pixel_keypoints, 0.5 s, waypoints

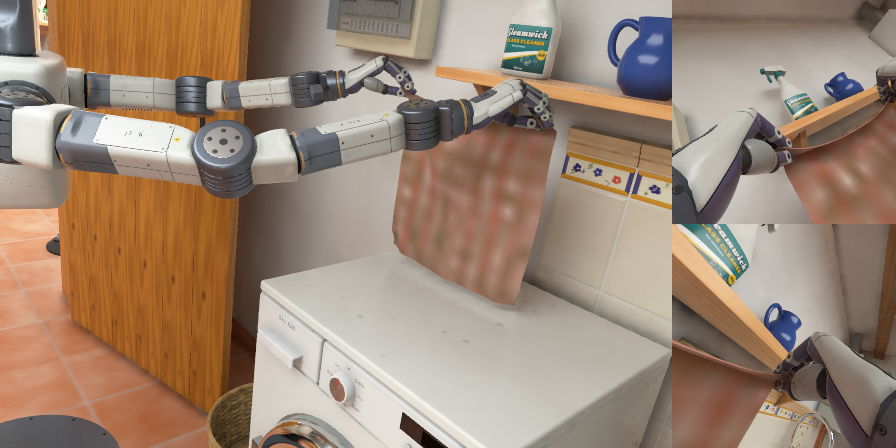R 355 -179 986, 87 41 27, 48 -84 -25, 0, tips 13 41 125, 23 50 125, 4 52 126, -12 47 122, -28 49 110. L 156 -283 1213, 88 47 10, -48 82 31, 0, tips 16 -43 125, 23 -52 126, 4 -47 126, -12 -45 121, -28 -49 109. Base. Camera 1361, 11 -94 -33

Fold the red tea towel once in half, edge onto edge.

R647297500697355501706336499t504518493i498491496m500493497r500501500l500500500 L523260500t501482493i497513495m500505498r500500500l500500500 B500500500
